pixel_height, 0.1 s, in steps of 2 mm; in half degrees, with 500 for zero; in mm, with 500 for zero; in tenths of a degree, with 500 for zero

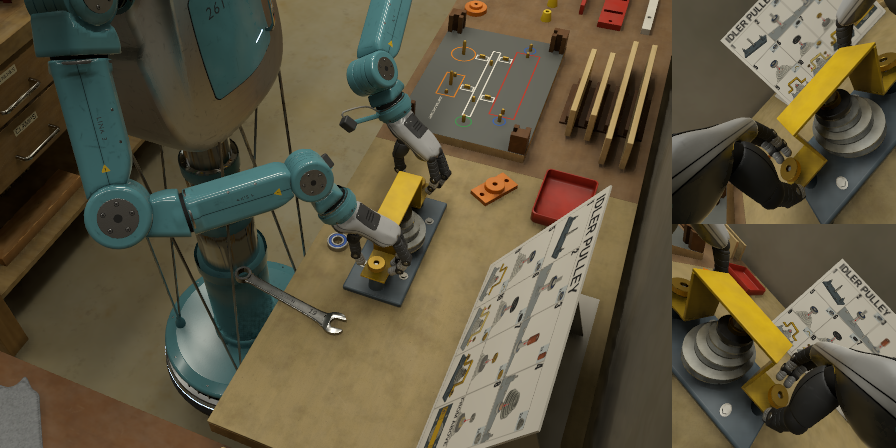R 29 965 776, 0 100 0, 96 0 -27, 41, tips 15 19 124, 24 75 125, 6 75 125. L 112 965 969, 0 100 0, -85 0 52, 41, tips 15 -19 125, 24 -75 125, 6 -75 125. Base. Camera 1899, -3 74 67, 100 4 0

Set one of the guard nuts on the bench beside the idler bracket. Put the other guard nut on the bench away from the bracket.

R376261467500500500498t500502500i500498500m500498500 L416179467500500500498t500497500i500502500m500502500 B500500500
